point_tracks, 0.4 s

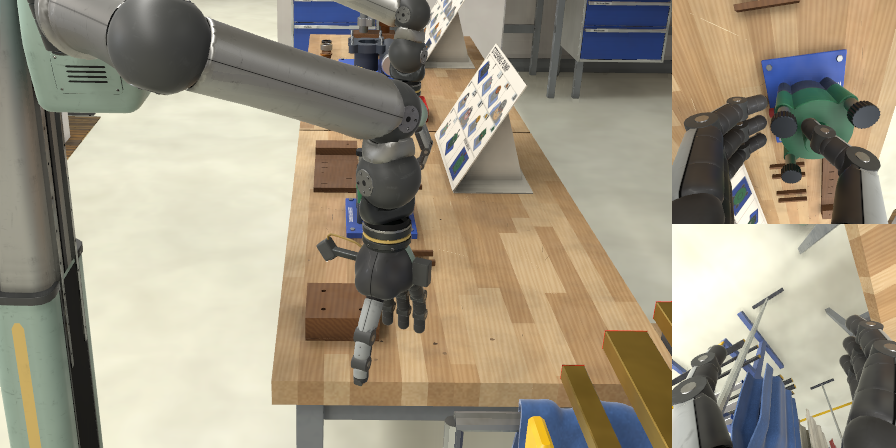R 61 154 1159, 0 90 43, 44 -39 81, 122, tips 0 -71 144, 23 69 147, 0 69 147, -23 69 147. L 140 -127 1886, -2 91 41, -98 -10 17, 35, tips 0 27 145, 23 -25 146, 0 -26 147, -23 -25 146. Base. Camera 806, 1 -91 -41
0: (385.0, 260.2, 1.107)
1: (359.8, 371.2, 1.101)
2: (403.3, 316.4, 1.216)
3: (0.000, -0.071, 0.144)
4: (0.023, 0.069, 0.147)
5: (0.000, 0.069, 0.147)
6: (-0.023, 0.069, 0.147)
10: (404.3, 107.3, 1.836)
11: (388.5, 161.3, 1.890)
12: (414.7, 163.5, 1.881)
13: (0.000, 0.027, 0.145)
14: (0.023, -0.025, 0.146)
15: (0.000, -0.026, 0.147)
16: (-0.023, -0.025, 0.146)
base: (0.000, 0.000, 0.000)

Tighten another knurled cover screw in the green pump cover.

0: (385.1, 260.3, 1.106)
1: (359.8, 371.3, 1.101)
2: (403.4, 316.4, 1.216)
3: (0.000, -0.070, 0.145)
10: (404.1, 107.0, 1.836)
11: (391.6, 164.9, 1.870)
12: (411.5, 159.6, 1.900)
14: (0.023, -0.026, 0.146)
